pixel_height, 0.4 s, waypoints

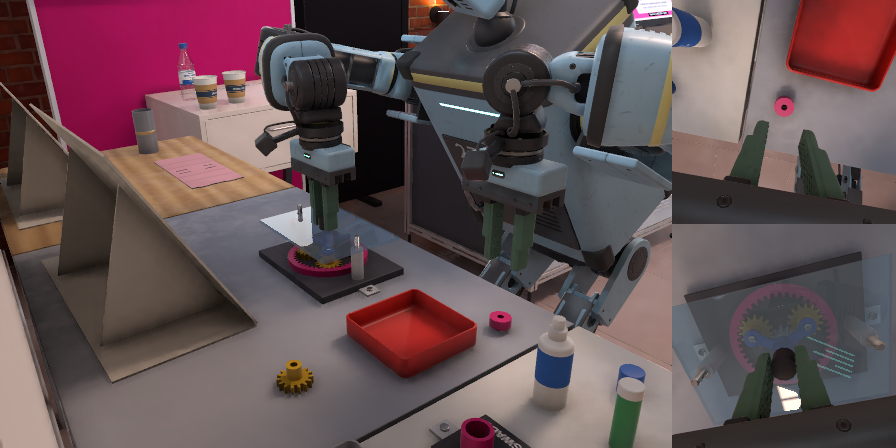R -31 333 827, 1 100 0, -56 1 83, 22. L 194 307 627, 0 100 0, -56 0 83, 30. Base. Camera 413, -2 38 92, 100 4 0

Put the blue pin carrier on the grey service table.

R323208098500500500488 L493247110 B500500500
